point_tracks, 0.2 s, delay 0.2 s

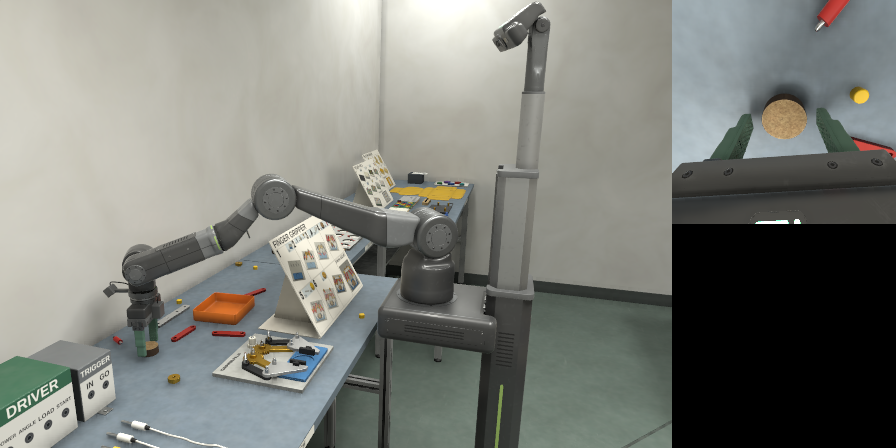R -486 310 1315, 0 97 24, 1 -24 97, 73. Base. Camera 644, 0 -97 -24
0: (142.9, 299.5, 1.286)
1: (140.1, 351.6, 1.270)
2: (153.4, 334.7, 1.360)
base: (0.000, 0.000, 0.000)

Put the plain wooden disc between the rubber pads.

0: (143.2, 301.6, 1.288)
1: (143.4, 349.7, 1.291)
2: (150.9, 340.1, 1.342)
